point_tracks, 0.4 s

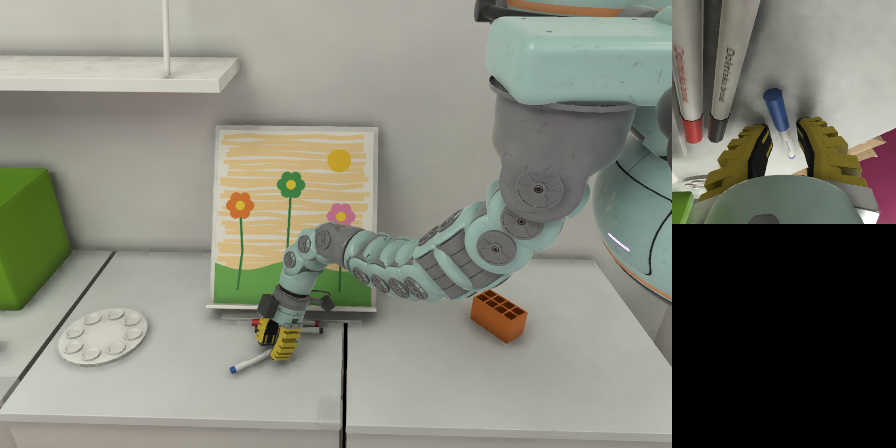R -122 237 1014, -35 91 23, 58 40 -72, 29. Camera 723, 0 -87 -49
0: (292.3, 290.3, 0.987)
1: (266.0, 337.8, 1.032)
2: (278.4, 352.1, 0.996)

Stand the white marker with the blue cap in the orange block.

0: (291.9, 291.7, 0.988)
1: (265.8, 339.1, 1.032)
2: (277.9, 353.0, 0.998)
